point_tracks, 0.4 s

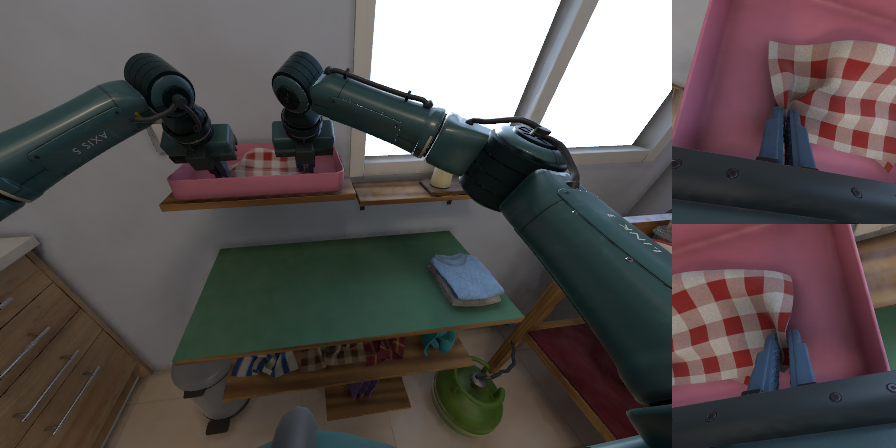R -68 -126 526, -7 36 93, 99 -7 11, 11. L -249 -109 506, -6 37 93, 99 -9 10, 4. Base. Head -8 35. Camera 546, 0 -82 -57
0: (302.0, 128.5, 0.415)
1: (298.2, 168.0, 0.524)
2: (311.9, 167.4, 0.528)
10: (193.9, 133.3, 0.394)
11: (227.5, 172.8, 0.507)
12: (216.0, 173.5, 0.505)
base: (0.000, 0.000, 0.000)
head: (-0.140, 0.613)

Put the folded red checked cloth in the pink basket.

0: (300.3, 128.0, 0.408)
1: (300.2, 169.2, 0.518)
2: (311.6, 168.9, 0.519)
10: (193.6, 132.9, 0.389)
11: (224.5, 174.4, 0.500)
12: (214.7, 175.2, 0.497)
head: (-0.137, 0.611)
